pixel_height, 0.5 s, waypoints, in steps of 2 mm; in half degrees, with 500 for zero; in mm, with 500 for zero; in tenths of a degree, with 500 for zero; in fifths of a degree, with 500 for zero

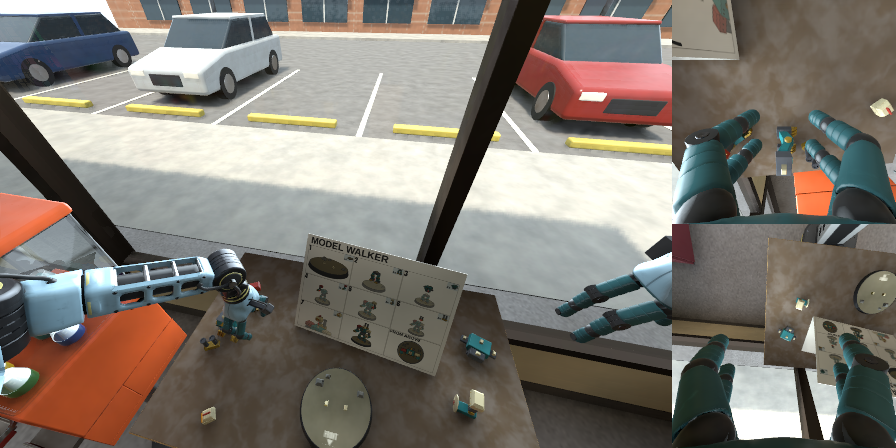R 397 333 161, 0 100 0, -99 0 10, 112, tips 19 -66 131, 19 66 131, -19 66 131, -19 -66 131. L -229 636 320, 0 100 0, -35 0 -94, 50, tips 19 33 131, 19 -33 131, -19 -33 131, -19 33 131. Base. Head 6 42. Camera 1597, 0 67 74, 100 0 0

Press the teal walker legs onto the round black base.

L238316480500500500501t500500500i500500500m500500500r500500500
